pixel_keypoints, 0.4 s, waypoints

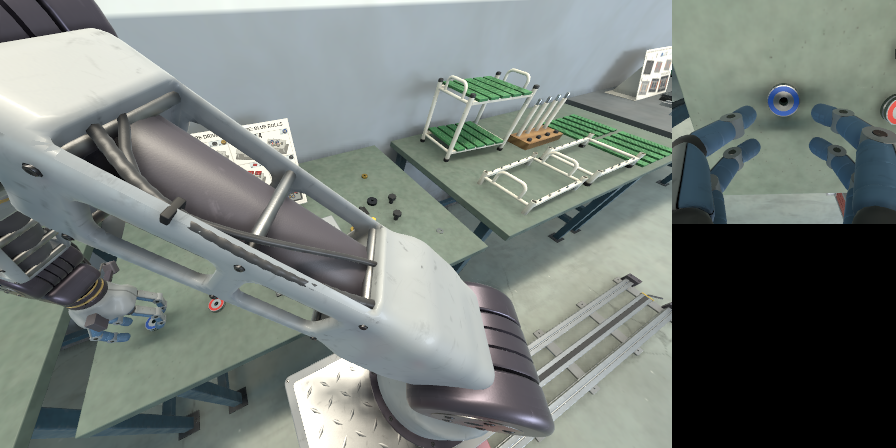R -449 228 519, -1 66 75, 91 -30 28, 51, tips 18 -33 147, 18 34 146, -18 33 146, -18 -33 146. Base. Head -24 48. Camera 593, 0 -67 -74

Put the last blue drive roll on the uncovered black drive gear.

R283625568300663556335643557t500500500i500500500m500500500r500500500 B500500500 E499500
